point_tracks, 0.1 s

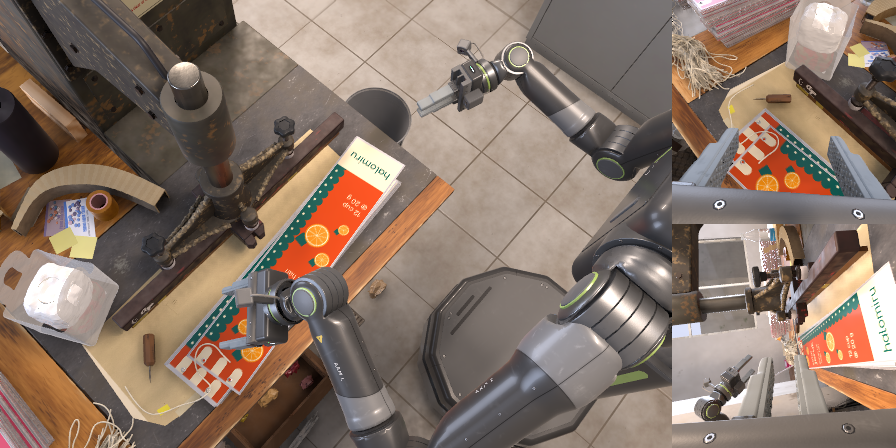R 182 -240 1200, -89 46 -1, 13 28 95, 18. L -177 155 967, -73 26 63, -2 -93 36, 80. Camera 1970, 3 -36 -93
0: (474.5, 79.9, 1.201)
1: (423.1, 102.2, 1.182)
2: (422.9, 110.8, 1.218)
10: (277.2, 303.9, 0.892)
11: (229.9, 287.3, 0.985)
12: (227.3, 346.9, 0.949)

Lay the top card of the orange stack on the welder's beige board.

0: (472.3, 85.5, 1.219)
1: (421.6, 107.5, 1.200)
2: (421.5, 115.9, 1.236)
10: (277.8, 306.9, 0.911)
11: (231.4, 290.3, 1.004)
12: (228.9, 348.8, 0.968)
